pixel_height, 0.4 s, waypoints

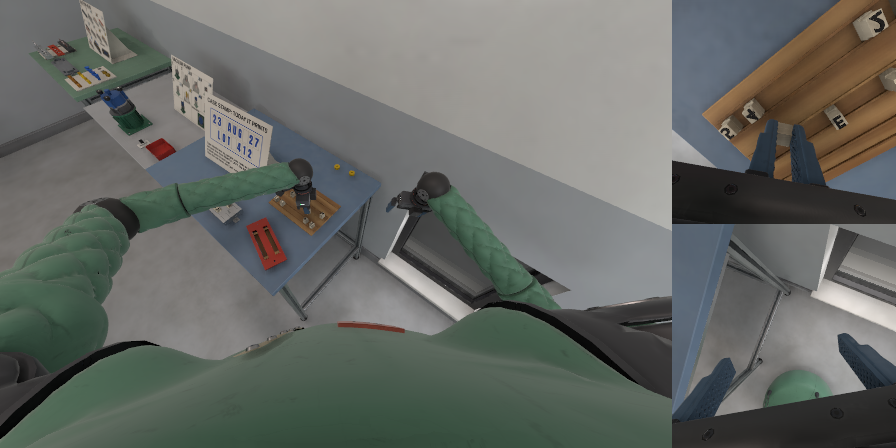R 255 691 481, -11 96 27, 99 14 -8, 110. L -119 746 532, 0 100 0, 0 0 100, 15. Base. Camera 797, 0 85 52, 100 0 0

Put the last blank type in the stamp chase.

R403210106500500499500 L287200092500512501494 B500500500
